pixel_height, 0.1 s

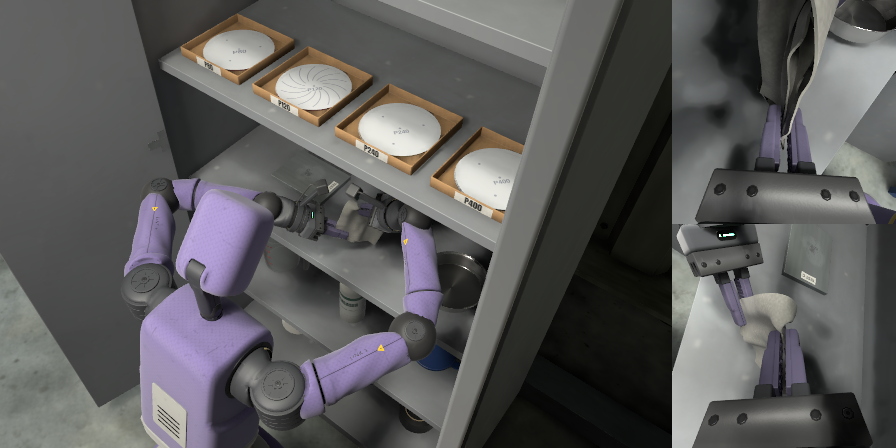R 59 971 897, -48 59 65, 32 -57 75, 3. L 12 1052 907, 90 44 0, 0 0 -100, 6. Camera 1110, 0 75 66, 100 0 0

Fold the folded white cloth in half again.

R364209139500500500502 L340232053500499502502
